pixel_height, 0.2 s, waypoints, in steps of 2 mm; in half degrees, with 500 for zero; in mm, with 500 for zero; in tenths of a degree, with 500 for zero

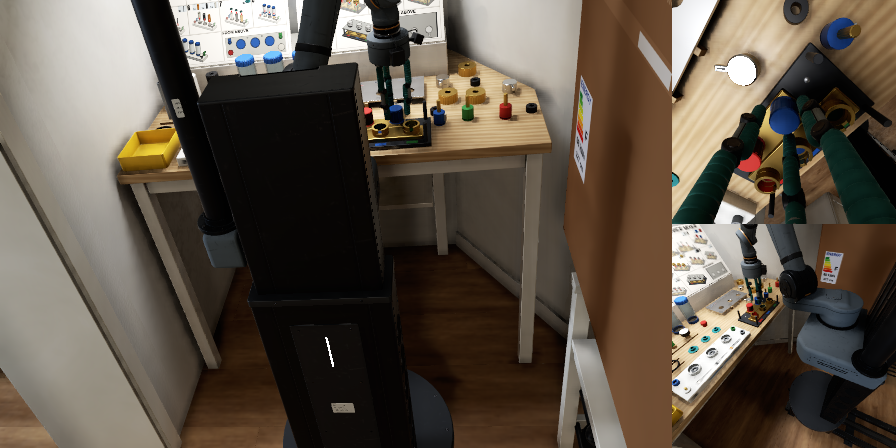R 37 754 1447, 0 100 -1, 97 0 -25, 46. Base. Camera 1632, -9 60 79, 99 15 0

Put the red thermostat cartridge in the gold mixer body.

R395103447500500500500 B500500500
